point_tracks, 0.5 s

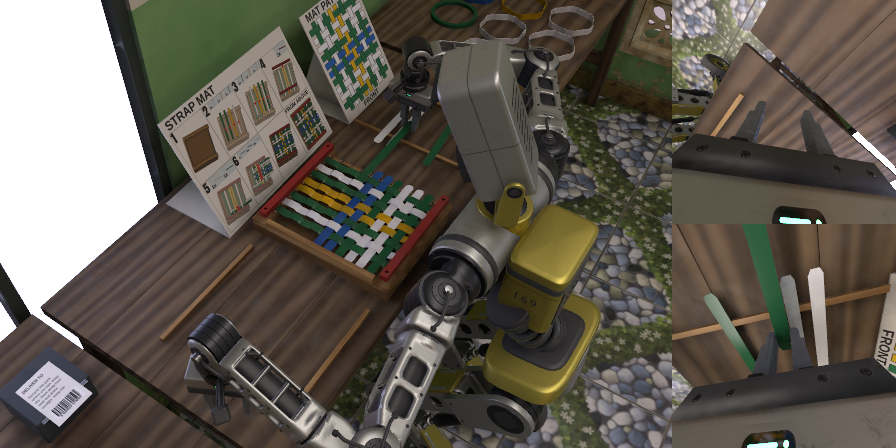R 185 -251 1744, 0 66 75, -83 -42 37, 18. L -180 307 1187, 0 65 76, -99 -8 7, 50. Base. Camera 1206, 0 -65 -76
0: (412.9, 84.1, 1.654)
1: (415.4, 125.6, 1.737)
2: (402.1, 120.0, 1.751)
10: (220.7, 368.1, 1.096)
11: (209.6, 400.7, 1.190)
12: (249.8, 404.9, 1.185)
base: (0.000, 0.000, 0.000)

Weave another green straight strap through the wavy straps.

0: (410.3, 86.9, 1.647)
1: (412.1, 128.2, 1.731)
2: (400.3, 123.2, 1.743)
